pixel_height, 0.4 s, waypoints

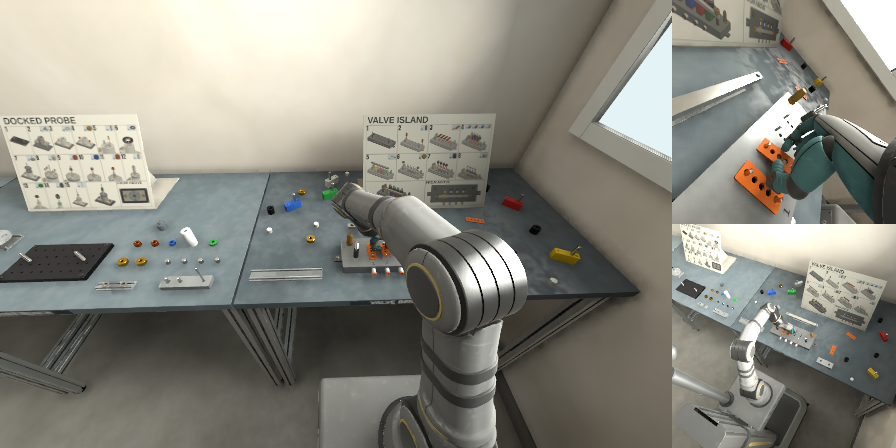R 135 518 431, 0 100 0, 100 0 5, 8, tips 14 24 91, 15 52 91, 5 38 54. Base. Camera 551, 0 69 72, 100 0 0

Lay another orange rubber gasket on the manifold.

R384251027500501500492t501504498i501497499m500500500 B500500500
